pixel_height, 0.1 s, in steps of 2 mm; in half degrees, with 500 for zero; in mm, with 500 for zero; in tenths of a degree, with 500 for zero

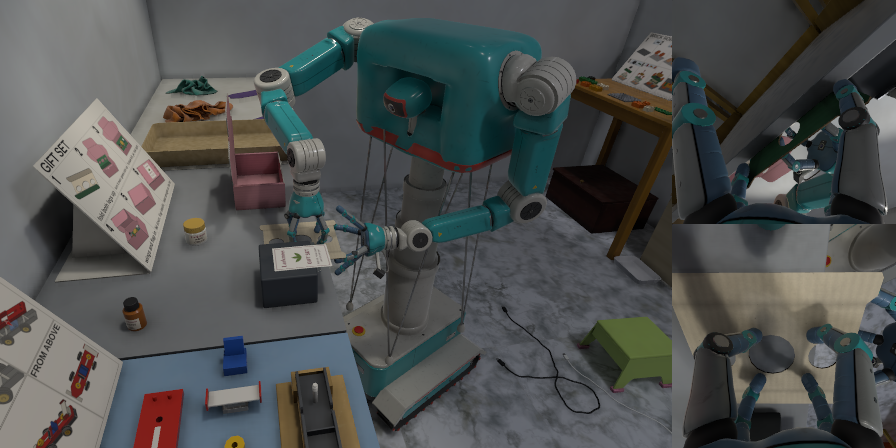R -56 592 871, 0 100 0, 82 1 -58, 65, tips 0 -40 123, 40 0 122, 0 39 122, -39 0 122. L 11 615 881, -99 1 -17, 17 0 -99, 126, tips 0 72 123, 96 0 108, 0 -72 123, -96 0 109. Base. Camera 1365, 1 54 84, 100 -3 0

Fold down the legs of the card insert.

R306241378501500501504t500499500i499500502m500504503r498500502 L333241377500500500500i500500500m500501500r501500500 B500500500
